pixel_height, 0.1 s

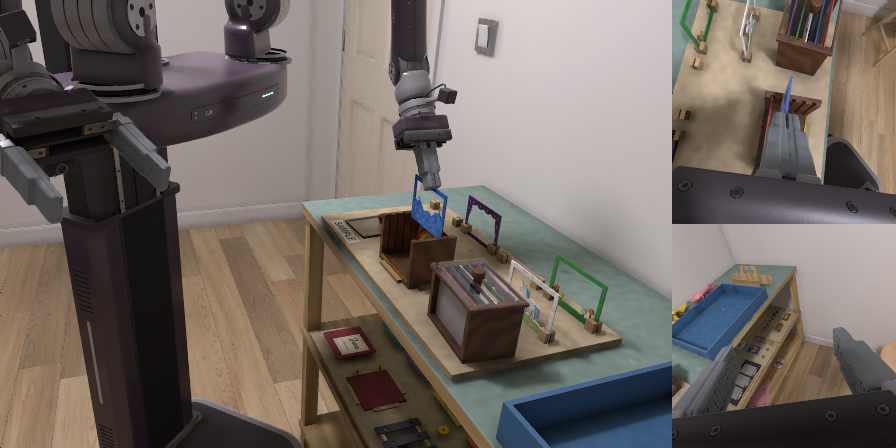R -197 188 477, 72 38 -59, -64 1 -77, 94. L 190 348 969, 20 80 -56, -94 0 -33, 1. Base. Camera 543, 2 41 91, 100 -4 0

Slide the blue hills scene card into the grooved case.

R107186354 L429198163500500500499 B500500500
